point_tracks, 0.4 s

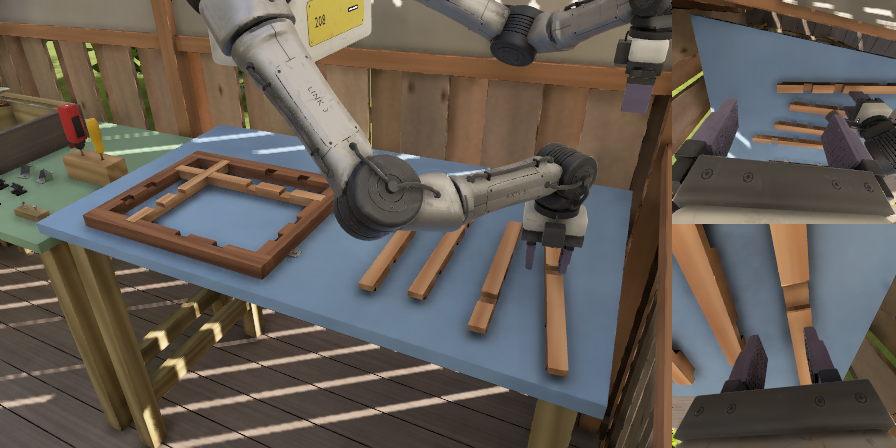R 366 63 922, 5 85 52, 95 12 -29, 43. L 535 -227 942, 5 85 52, -47 48 -74, 94. Camera 1465, -5 -85 -52
0: (556.9, 198.9, 0.860)
1: (525.9, 256.7, 0.931)
2: (564.7, 261.9, 0.913)
10: (653.0, 24.6, 0.879)
11: (633.7, 105.2, 0.899)
12: (636.8, 86.1, 0.984)

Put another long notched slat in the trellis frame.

0: (568.2, 215.0, 0.868)
1: (536.9, 271.2, 0.940)
2: (575.5, 276.6, 0.921)
10: (653.2, 24.4, 0.879)
11: (633.8, 105.1, 0.899)
12: (636.9, 86.0, 0.984)
